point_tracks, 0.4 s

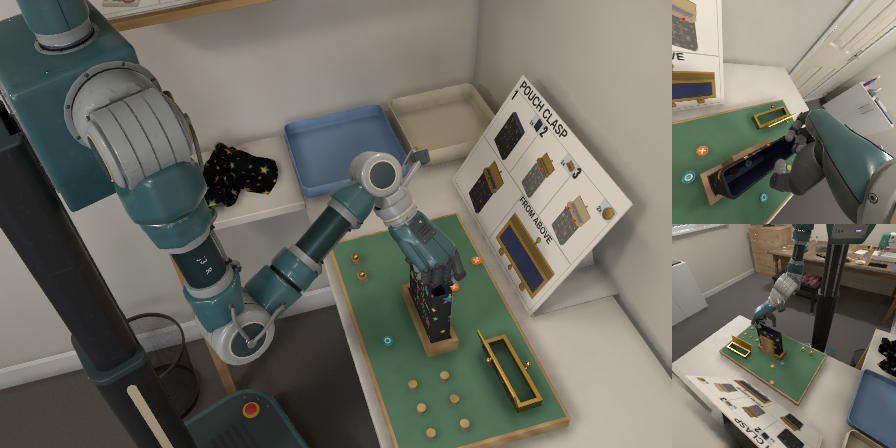R 168 90 1113, 9 69 72, 75 42 -51, 18, tips 17 23 107, 17 70 108, 7 43 74, -10 41 66, -22 39 59. Base. Camera 1066, -9 -69 -72
0: (433.2, 227.6, 1.027)
1: (422.7, 270.0, 1.123)
2: (441.1, 280.3, 1.103)
3: (0.017, 0.023, 0.107)
4: (0.017, 0.070, 0.108)
5: (0.007, 0.043, 0.074)
6: (-0.010, 0.041, 0.066)
7: (-0.022, 0.039, 0.059)
base: (0.000, 0.000, 0.000)

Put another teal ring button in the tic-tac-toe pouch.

0: (420.5, 225.3, 1.015)
1: (411.2, 268.5, 1.111)
2: (429.4, 278.8, 1.091)
7: (-0.021, 0.039, 0.059)
